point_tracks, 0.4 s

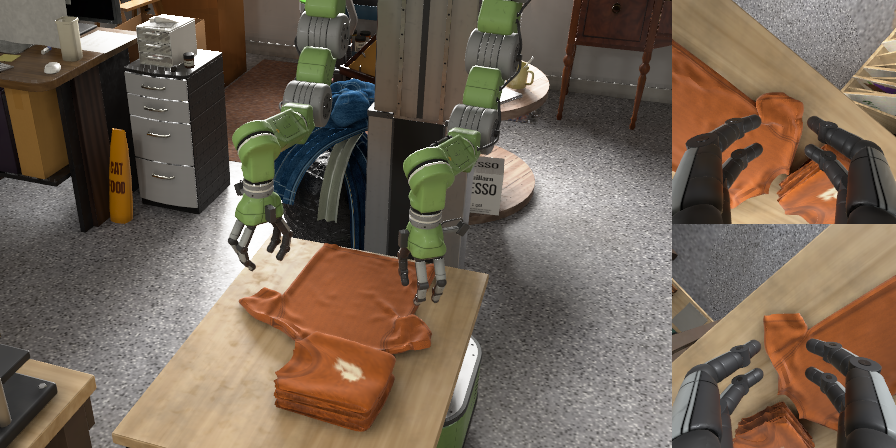R -154 65 1667, -1 87 50, 81 -28 51, 49, tips 19 -33 147, 18 33 146, -18 33 146, -18 -33 146. L 164 125 1573, -1 87 50, 28 48 -83, 50, tips 18 33 147, 18 -33 146, -18 -33 146, -18 33 146. Base. Camera 1024, 1 -86 -50
0: (258.1, 203.7, 1.607)
1: (245.8, 259.7, 1.650)
2: (274.7, 249.5, 1.685)
3: (0.019, -0.033, 0.147)
4: (0.018, 0.033, 0.146)
5: (-0.018, 0.033, 0.146)
6: (-0.018, -0.033, 0.146)
10: (423.0, 234.1, 1.513)
11: (425.9, 296.9, 1.544)
12: (412.8, 277.1, 1.602)
13: (0.018, 0.033, 0.147)
14: (0.018, -0.033, 0.146)
15: (-0.018, -0.033, 0.146)
16: (-0.018, 0.033, 0.146)
base: (0.000, 0.000, 0.000)

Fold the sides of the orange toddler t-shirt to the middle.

0: (256.2, 206.4, 1.613)
1: (243.0, 260.6, 1.661)
2: (273.9, 253.4, 1.686)
3: (0.019, -0.032, 0.147)
4: (0.018, 0.033, 0.147)
5: (-0.018, 0.032, 0.146)
6: (-0.018, -0.032, 0.146)
10: (424.3, 237.5, 1.517)
11: (429.5, 299.3, 1.550)
12: (411.8, 280.8, 1.605)
13: (0.018, 0.032, 0.147)
14: (0.018, -0.033, 0.147)
16: (-0.018, 0.032, 0.146)
